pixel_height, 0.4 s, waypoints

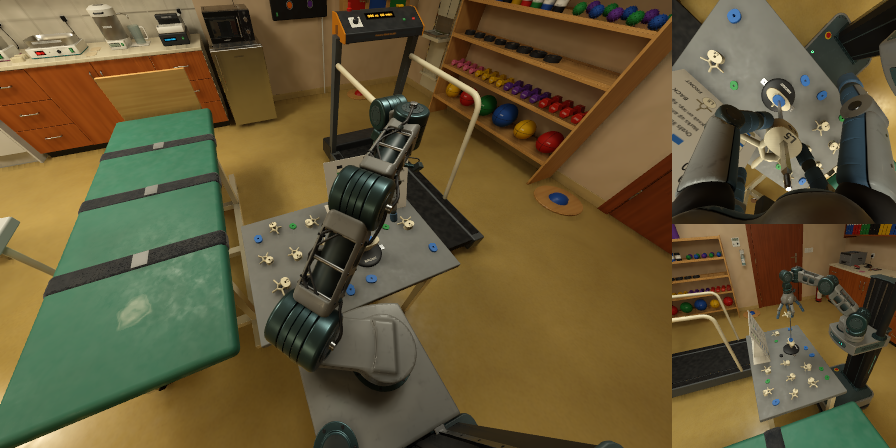R 133 511 513, 3 100 -9, -93 0 -38, 46, tips 0 -32 157, 97 0 156, 0 33 157, -97 0 156. Base. Head -22 52. Camera 855, 0 78 62, 100 0 0

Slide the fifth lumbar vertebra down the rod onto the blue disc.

R376198340500500500485t500507498i500500500m500484494r500500500 B500500500
